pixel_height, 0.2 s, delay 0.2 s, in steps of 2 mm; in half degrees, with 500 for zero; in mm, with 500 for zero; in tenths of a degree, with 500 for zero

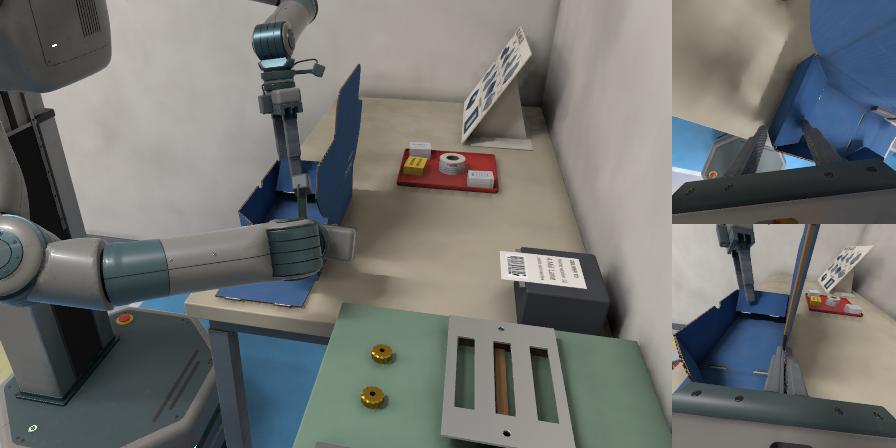R -15 491 831, 17 42 89, 98 3 -20, 3. L -99 475 1060, 10 96 -25, 36 -27 -89, 65. Base. Camera 1313, 0 50 87, 100 1 0

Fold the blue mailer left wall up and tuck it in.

R329230411500500500498 L296168420503536501484 B500500500
